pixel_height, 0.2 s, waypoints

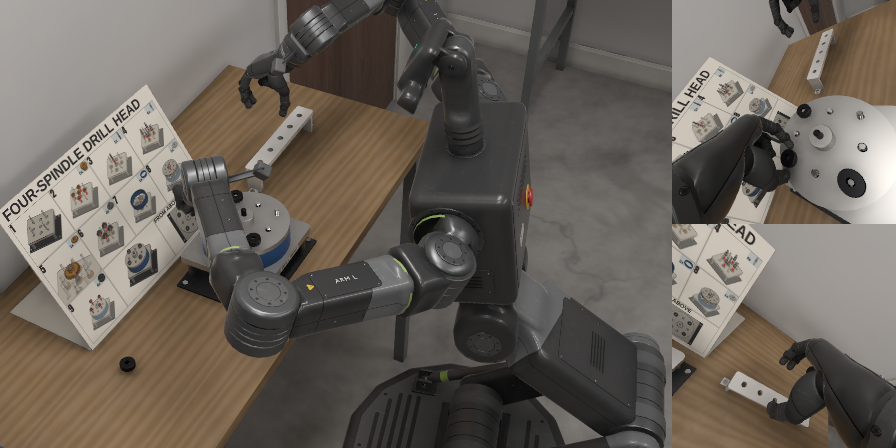R -142 1209 1633, 0 100 -1, -88 0 47, 59, tips 15 10 124, 24 84 125, 6 84 125, -10 40 66, -22 39 60. L -234 1263 1348, 0 100 0, 32 0 -95, 13, tips 3 -28 124, 27 -66 126, 7 -44 75, -10 -41 67, -21 -40 60. Camera 1391, 0 68 73, 100 0 0

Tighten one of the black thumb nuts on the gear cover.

R265105182500500500501t500499500i500500500m500499500r500500500l500500500 L209221130500500500505t514503500i488497500m500500500r500500499l501500498
